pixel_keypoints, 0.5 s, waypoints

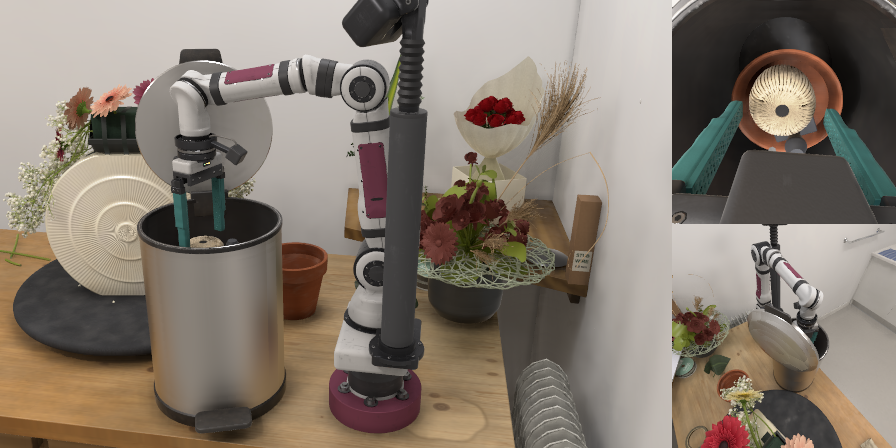R -235 14 1165, -1 93 37, 52 -31 80, 79. Camera 772, 1 -93 -37

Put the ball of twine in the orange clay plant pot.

R363438510348549510386521509
